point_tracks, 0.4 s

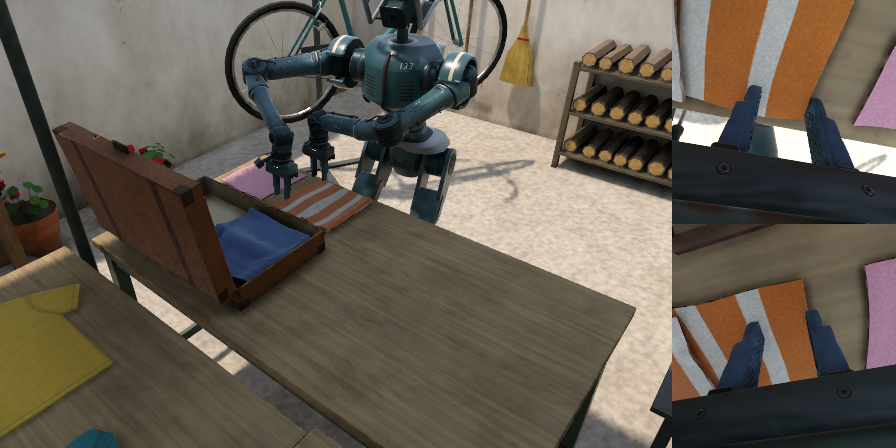R -184 -105 1875, -3 86 51, -75 -35 56, 38. L -60 -177 1979, 0 85 52, -75 -35 57, 39. Base. Camera 1013, -2 -83 -56
0: (280.4, 160.1, 1.814)
1: (287.1, 195.0, 1.859)
2: (275.4, 189.6, 1.891)
10: (317.9, 143.3, 1.917)
11: (312.5, 171.7, 1.996)
12: (324.5, 176.5, 1.963)
base: (0.000, 0.000, 0.000)

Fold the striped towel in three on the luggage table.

0: (280.0, 160.3, 1.817)
1: (286.6, 195.2, 1.862)
2: (275.0, 189.8, 1.894)
10: (317.5, 143.3, 1.918)
11: (312.0, 171.6, 1.998)
12: (324.0, 176.5, 1.965)
